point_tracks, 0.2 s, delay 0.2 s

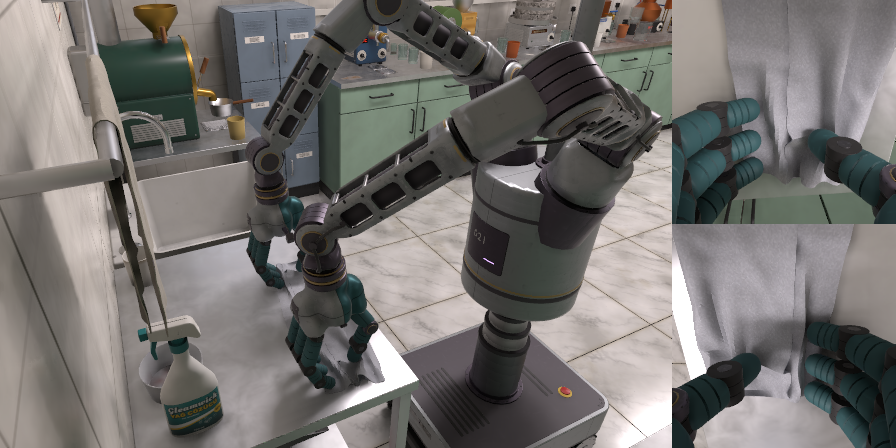R -137 125 1344, 10 83 55, -91 30 -28, 48, tips 0 -40 231, 37 36 234, 0 36 234, -37 36 234. L 2 299 1057, 10 83 55, 89 -31 32, 50, tips 0 41 231, 37 -37 234, 0 -38 234, -37 -36 234. Camera 1695, 0 -86 -52
0: (279.0, 232.5, 1.278)
1: (297.3, 263.6, 1.354)
2: (274.6, 271.5, 1.335)
3: (0.000, -0.040, 0.231)
4: (0.037, 0.036, 0.234)
5: (0.000, 0.036, 0.234)
6: (-0.037, 0.036, 0.234)
10: (330.4, 319.5, 0.991)
11: (350.0, 352.5, 1.068)
12: (321.5, 365.4, 1.046)
13: (0.000, 0.041, 0.231)
14: (0.037, -0.037, 0.234)
15: (0.000, -0.038, 0.234)
16: (-0.037, -0.036, 0.234)

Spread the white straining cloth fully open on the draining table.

0: (272.1, 234.9, 1.273)
1: (297.5, 261.8, 1.352)
2: (272.0, 273.8, 1.335)
3: (0.000, -0.042, 0.232)
4: (0.037, 0.042, 0.235)
5: (0.000, 0.043, 0.235)
6: (-0.037, 0.043, 0.235)
10: (321.9, 323.7, 0.986)
11: (349.3, 351.5, 1.065)
12: (319.4, 368.2, 1.047)
13: (0.000, 0.043, 0.232)
14: (0.037, -0.039, 0.235)
15: (0.000, -0.040, 0.235)
16: (-0.037, -0.040, 0.235)
